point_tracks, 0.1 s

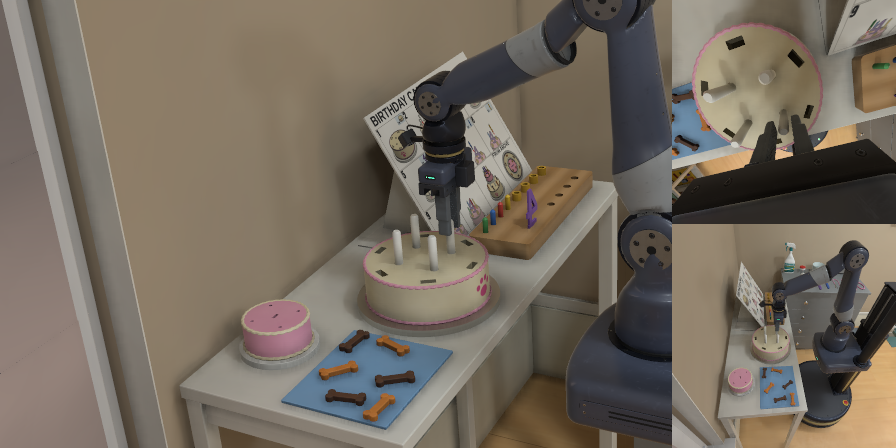R 190 0 1806, 10 91 41, 51 -40 76, 23. Base. Camera 1740, -11 -90 -41
0: (444.1, 156.2, 1.757)
1: (442.9, 228.2, 1.790)
2: (454.1, 217.8, 1.823)
base: (0.000, 0.000, 0.000)

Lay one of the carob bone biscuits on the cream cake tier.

0: (445.1, 142.9, 1.743)
1: (441.4, 215.5, 1.777)
2: (452.5, 205.4, 1.810)
